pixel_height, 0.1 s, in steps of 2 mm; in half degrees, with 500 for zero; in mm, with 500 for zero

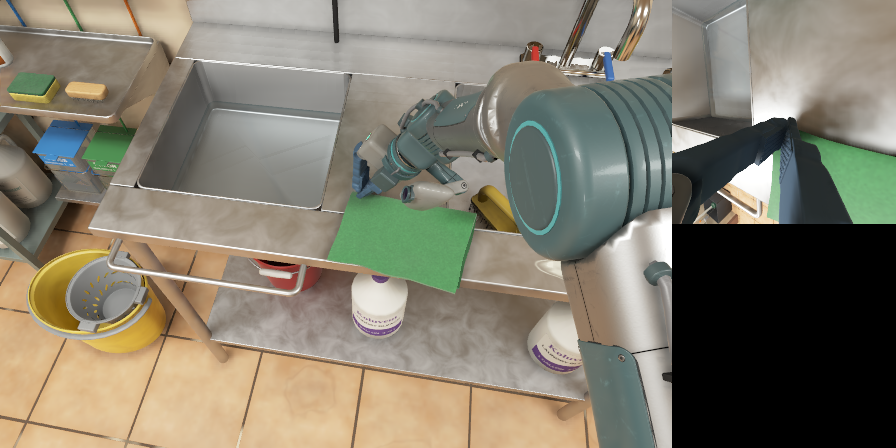R 16 723 529, -44 87 24, 75 50 -43, 0. Camera 1623, -4 85 53, 100 4 0

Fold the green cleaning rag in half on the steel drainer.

R361186450500500500501
